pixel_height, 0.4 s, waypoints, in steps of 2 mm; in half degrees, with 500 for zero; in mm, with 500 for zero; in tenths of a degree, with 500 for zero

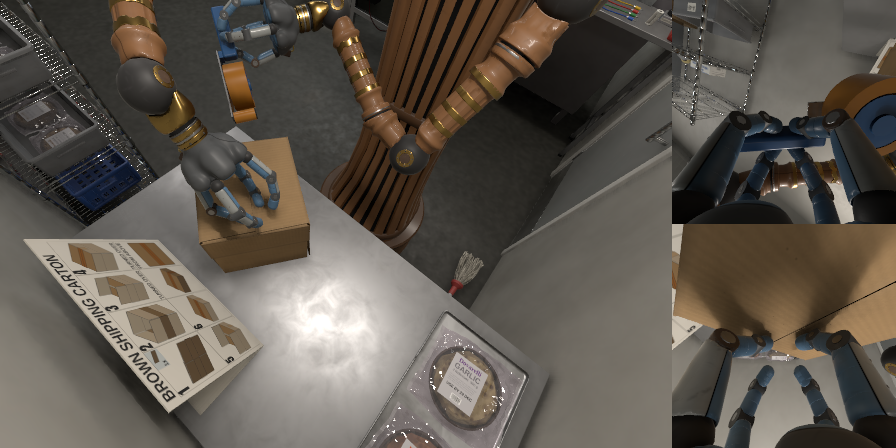R -119 579 314, 52 79 -32, 85 -43 31, 51, tips 0 -35 178, 36 0 179, 0 36 179, -36 0 179. L -226 481 739, -94 12 -33, 25 89 -38, 25, tips 0 24 176, 20 3 175, -5 -21 175, -22 -3 175. Base. Camera 1700, 8 89 44, 100 -9 0

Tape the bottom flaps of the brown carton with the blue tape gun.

R256212555500500499512t500488505i515492505m500500500r500500500 L223041591515499513485t497475482i472478480m524529479r530523477 B500500500
